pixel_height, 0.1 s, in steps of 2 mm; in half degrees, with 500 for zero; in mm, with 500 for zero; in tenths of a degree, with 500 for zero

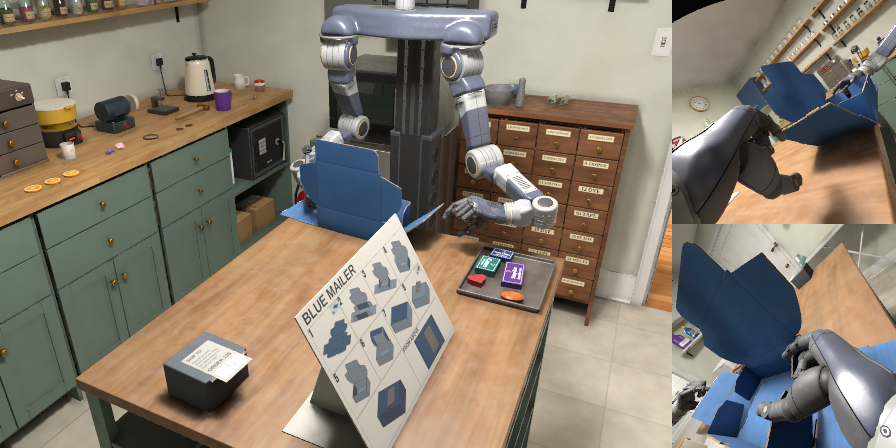R -17 732 1649, 83 9 -54, -55 1 -84, 47, tips 23 4 125, 18 89 126, 6 44 73, -10 41 64, -22 39 59. L 314 724 1435, -74 67 9, 66 75 -8, 32, tips 15 -14 124, 15 -79 125, 7 -44 74, -10 -40 66, -21 -39 60. Base. Camera 1685, -1 45 89, 100 2 0

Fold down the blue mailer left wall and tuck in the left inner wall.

R334198472498500502504t492497500i497503499m500500499r500500499l500500500 L449230469500501502499t500500500i499500500m500500499r500500500l500500500 B500500500
